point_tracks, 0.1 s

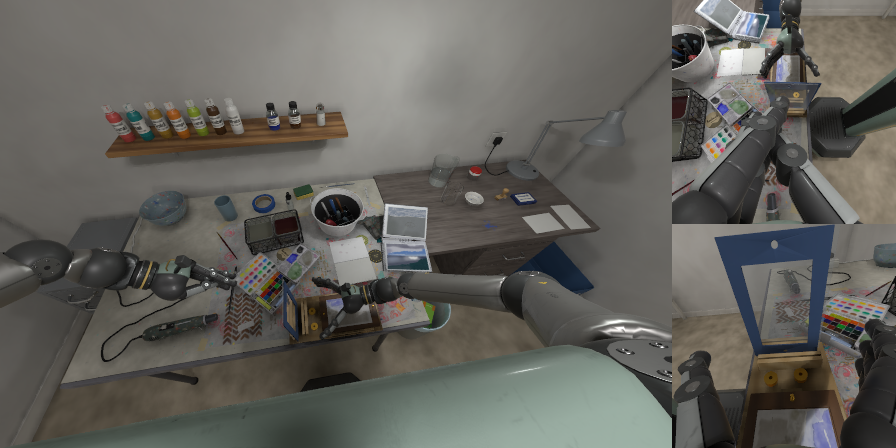R -56 272 766, -95 29 13, -15 -77 62, 126, tips 0 -89 137, 23 87 138, 0 87 139, -23 87 139. L -286 160 593, 72 32 61, 11 82 -57, 0, tips 0 -22 143, 23 -3 154, 0 -32 158, -23 -10 156. Base. Head -9 52. Camera 888, 0 -62 -78
0: (353.1, 296.9, 0.750)
1: (320.4, 329.5, 0.721)
2: (315.7, 285.1, 0.811)
3: (0.000, -0.089, 0.137)
4: (0.023, 0.087, 0.138)
5: (0.000, 0.087, 0.139)
6: (-0.023, 0.087, 0.139)
10: (167.2, 277.4, 0.519)
11: (221.6, 289.9, 0.587)
12: (222.8, 282.2, 0.598)
13: (0.000, -0.022, 0.143)
14: (0.023, -0.003, 0.154)
15: (0.000, -0.032, 0.158)
16: (-0.023, -0.010, 0.156)
base: (0.000, 0.000, 0.000)
head: (-0.151, 0.899)

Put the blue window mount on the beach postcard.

0: (347.5, 300.8, 0.764)
1: (313.3, 331.2, 0.721)
2: (309.8, 286.5, 0.811)
4: (0.023, 0.087, 0.139)
10: (167.1, 277.4, 0.520)
11: (221.5, 289.9, 0.587)
12: (222.8, 282.2, 0.598)
13: (0.000, -0.037, 0.132)
14: (0.023, -0.009, 0.156)
15: (0.000, -0.015, 0.156)
16: (-0.023, -0.009, 0.156)
head: (-0.153, 0.899)
